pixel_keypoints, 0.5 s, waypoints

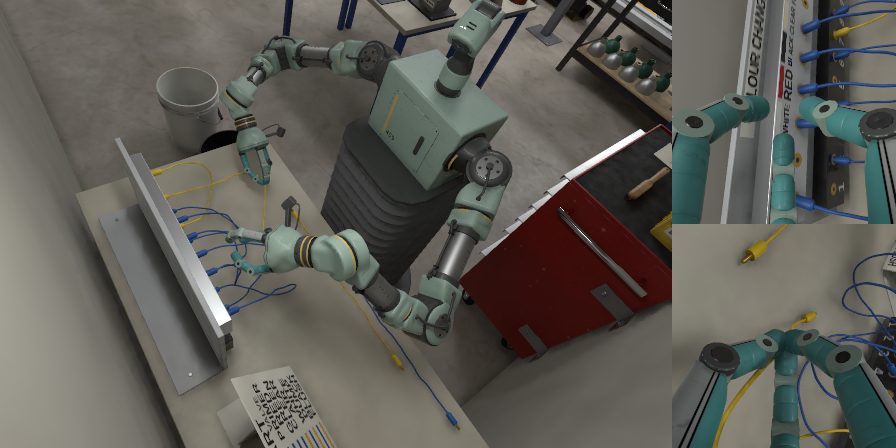R -210 -132 1150, 28 93 23, -47 35 -81, 0, tips 0 -5 147, 5 4 148, -6 5 148. L -199 42 801, -91 -6 42, 39 -48 78, 27, tips 0 22 146, 19 -10 147, -18 -11 147. Base. Camera 1018, 20 -53 -83

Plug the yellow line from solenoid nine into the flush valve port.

R406376561422429565416434558t500515491i481488486m519487486 L452537500410520503394539497t500500500i500500500m500500500 B500500500
